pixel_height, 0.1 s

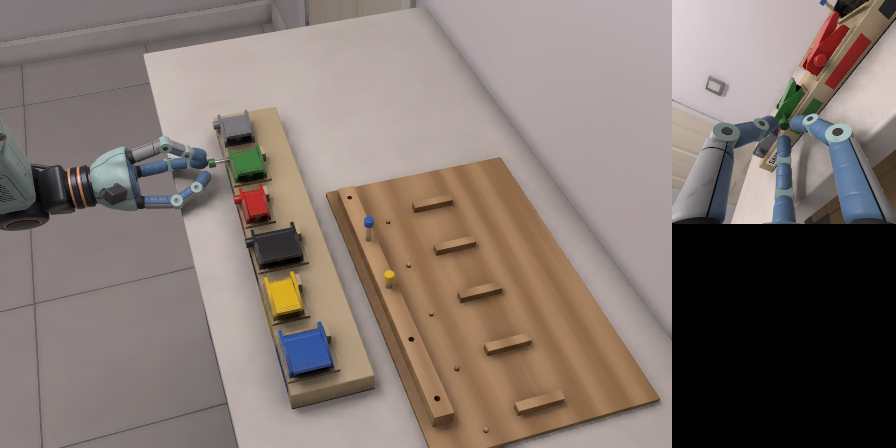R -199 751 826, 96 -1 27, 1 100 0, 18, tips 0 -17 146, 15 9 147, -15 9 147. Base. Camera 794, 0 73 69, 100 0 0

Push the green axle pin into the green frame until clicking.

R196165043500500500501t500501500i500500500m500500500 B500500500
